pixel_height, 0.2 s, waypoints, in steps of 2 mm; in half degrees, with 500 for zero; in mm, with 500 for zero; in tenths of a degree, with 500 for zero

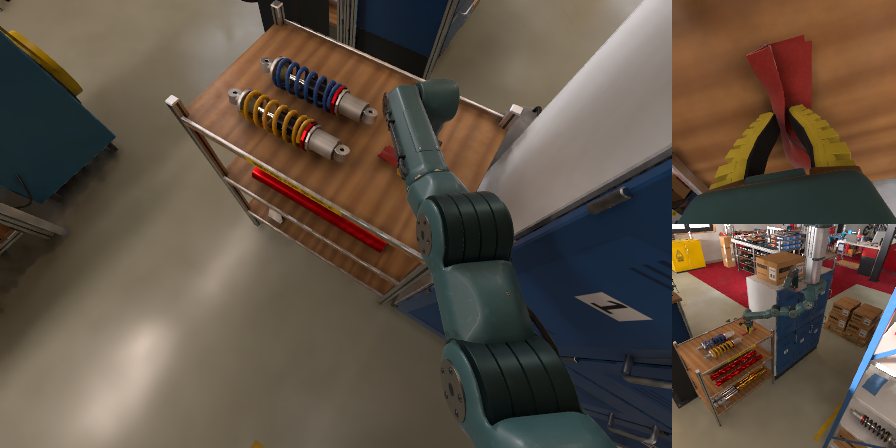R 181 644 402, 0 100 1, 53 -1 85, 12. Base. Camera 1492, 0 93 36, 100 0 0

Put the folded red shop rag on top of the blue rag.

R406169426499500500498 B500500500
